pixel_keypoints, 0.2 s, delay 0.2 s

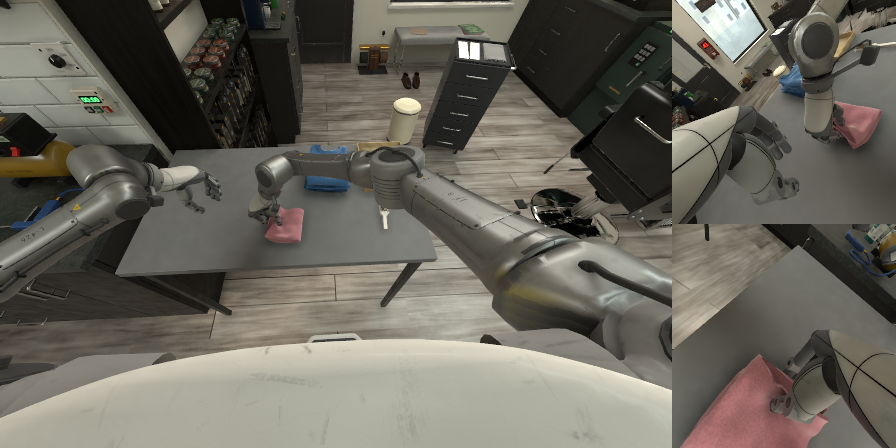R -220 -1 783, 26 52 82, -97 15 21, 7, tips 15 31 135, 25 53 135, 7 56 136, -11 52 132. L -360 -60 630, 0 54 84, -46 75 -48, 35, tips 14 -26 134, 25 -77 135, 6 -77 136, -11 -77 131. Base. Camera 683, 0 -54 -84

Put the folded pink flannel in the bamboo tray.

R420460470439492477435493474t505536487i495484493m499488495r500500499 L348420500366475503378458497t500500500i500500500m500500500 B500500500
